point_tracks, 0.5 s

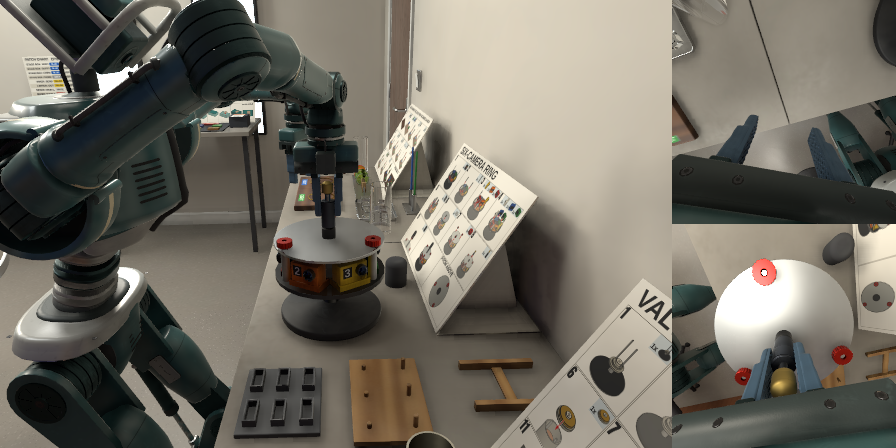R -15 -28 832, 2 93 37, 100 -1 -2, 25. L -86 -124 1139, 2 93 37, -49 33 -80, 62. Base. Camera 505, -2 -93 -37
0: (325.1, 142.8, 0.787)
1: (314.9, 207.9, 0.832)
2: (339.2, 207.5, 0.831)
10: (298.1, 125.7, 1.094)
11: (291.4, 177.9, 1.106)
12: (309.5, 169.9, 1.172)
base: (0.000, 0.000, 0.000)

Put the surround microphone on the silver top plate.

0: (325.9, 144.0, 0.787)
1: (324.2, 205.9, 0.847)
2: (331.5, 211.7, 0.818)
10: (298.2, 125.7, 1.094)
11: (291.5, 177.9, 1.106)
12: (309.6, 169.9, 1.172)
